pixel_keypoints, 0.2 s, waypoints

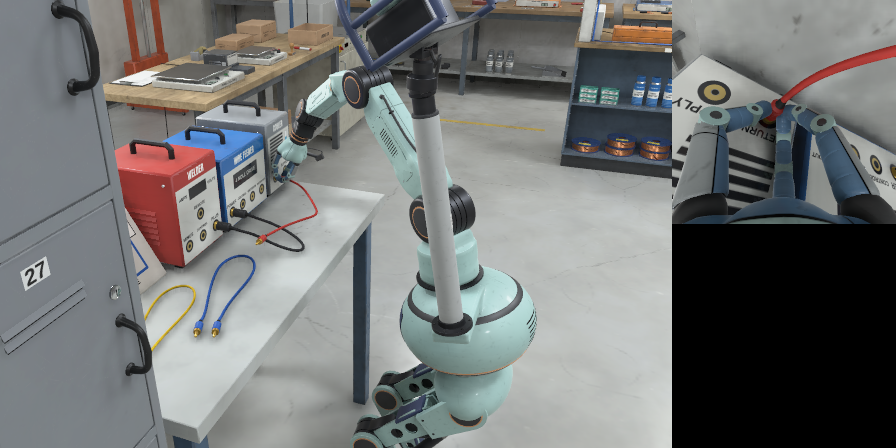R -178 -151 2025, -40 73 55, -37 42 -83, 6, tips 0 -24 144, 6 1 147, -3 1 146. Base. Camera 1696, -1 -89 -45

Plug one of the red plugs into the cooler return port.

R459386500448425507440435494t500526486i461480459m537480460
